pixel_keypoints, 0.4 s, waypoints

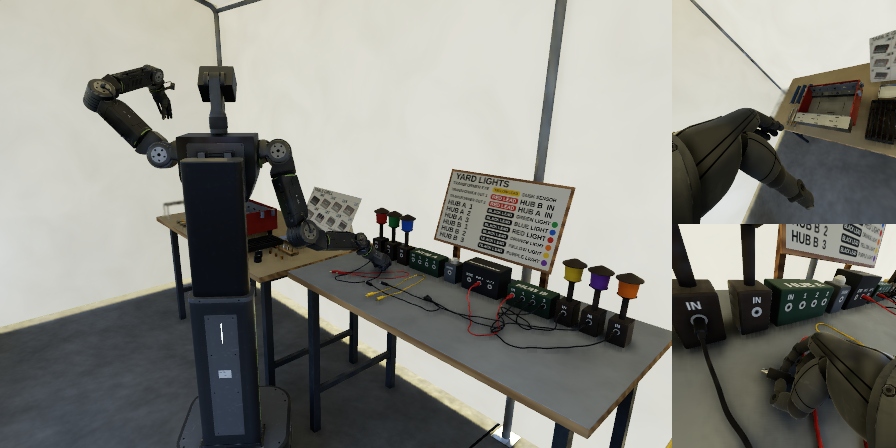R 206 194 1983, 12 70 71, 97 6 -23, 3, tips 14 27 90, 17 47 92, 6 38 53, -8 36 48, -18 35 43. L -752 -475 2000, 0 96 28, 6 28 -96, 81, tips 13 10 103, 18 -89 104, 3 -90 105, -11 -90 102, -24 -88 86. Base. Camera 1570, 0 -96 -28

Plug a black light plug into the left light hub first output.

R548529488548557488550557489t501507497i500493496m500500500r500500500l500500500 L328297500328340500334339500 B500500500
